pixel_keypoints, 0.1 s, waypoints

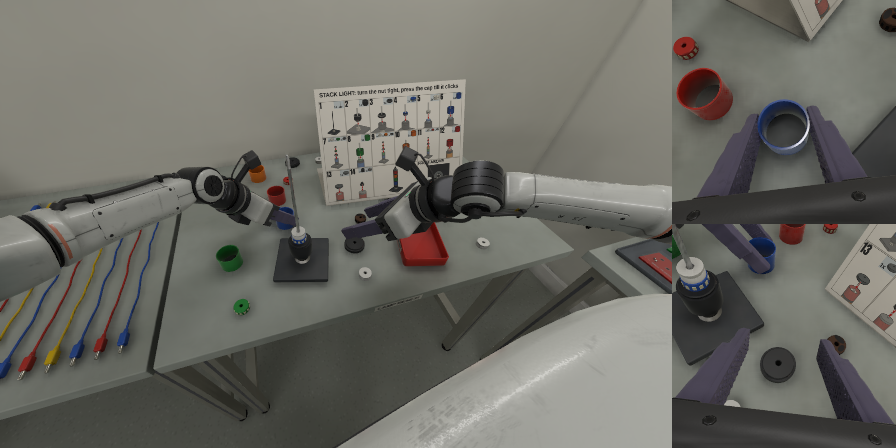R 53 -4 565, -54 17 82, 64 -55 54, 72. L -133 -22 672, 38 17 91, 80 43 -42, 49. Base. Head -25 46. Camera 494, 0 -70 -72

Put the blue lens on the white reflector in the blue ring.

R564478498 L413448445455475456437461453
